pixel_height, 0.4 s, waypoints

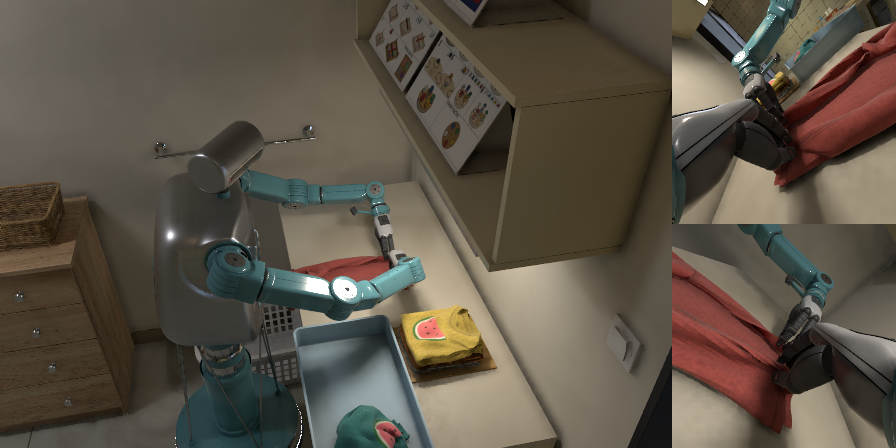R 151 1343 1523, -4 94 34, -12 -34 93, 3, tips 16 40 123, 21 58 125, 4 58 124. L 129 1343 1613, 9 94 -32, -25 33 91, 3, tips 16 -40 123, 21 -57 124, 4 -58 124. Base. Camera 1378, -2 60 80, 100 3 0

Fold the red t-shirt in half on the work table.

R391267068499499500521t499488501i500508500m500507501 L381245069501500500519t499510502i500494501m500494501 B500500500
